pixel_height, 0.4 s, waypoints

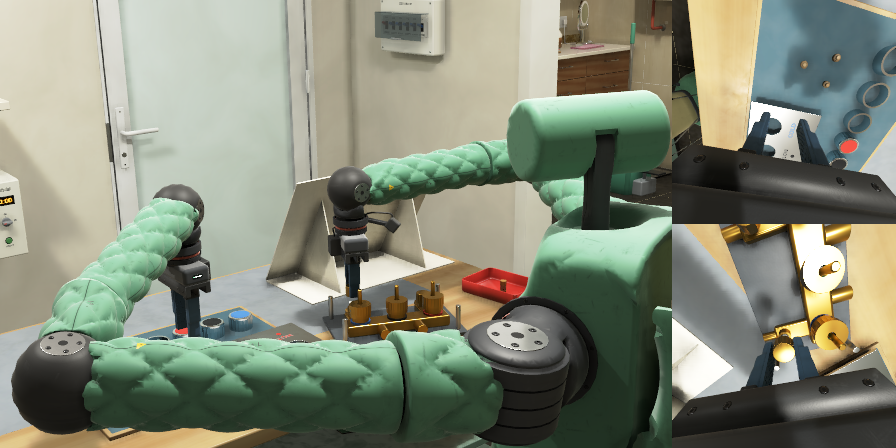R 13 656 1717, 0 100 0, 18 0 -98, 27. L -276 615 1451, 1 100 0, -58 0 82, 38. Camera 737, -1 29 96, 100 3 0

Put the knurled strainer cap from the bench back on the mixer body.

R351291073500500500473 L187325123500502500500
